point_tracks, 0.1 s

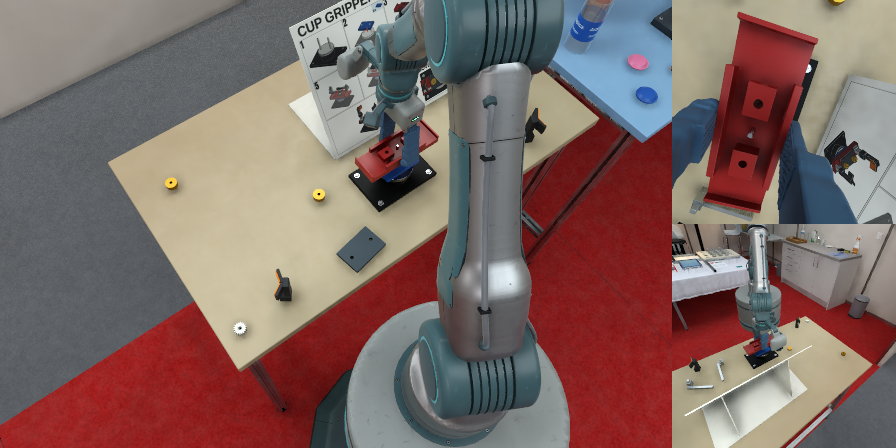R 106 -174 1077, 0 45 89, -59 -72 37, 58. Base. Camera 991, 0 -45 -89
0: (393.0, 98.2, 0.970)
1: (399.4, 150.2, 1.063)
2: (375.5, 124.9, 1.091)
base: (0.000, 0.000, 0.000)

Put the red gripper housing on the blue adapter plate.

0: (392.9, 99.2, 0.973)
1: (397.7, 149.4, 1.068)
2: (376.9, 127.4, 1.093)
